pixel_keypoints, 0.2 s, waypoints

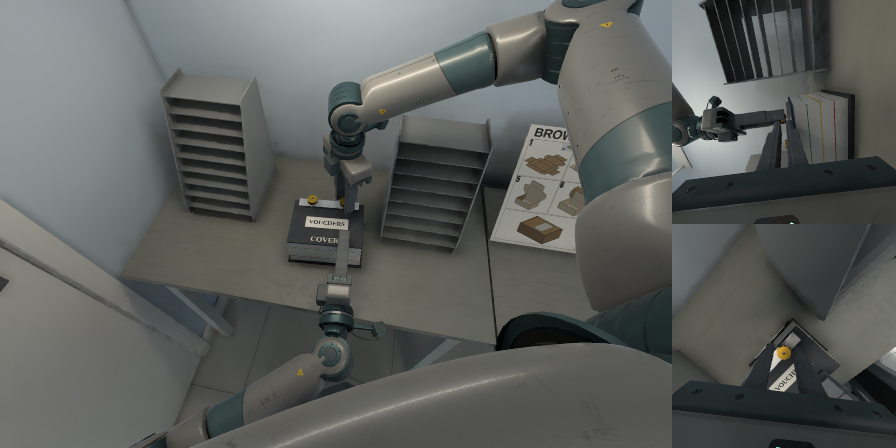R 22 -56 752, 0 56 83, 47 73 -50, 35. L 19 33 705, 9 -83 55, 0 55 83, 10. Base. Camera 712, 0 -56 -83

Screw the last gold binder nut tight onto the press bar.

R509412500497458493517471508 L503594503507528508507515500 B500500500
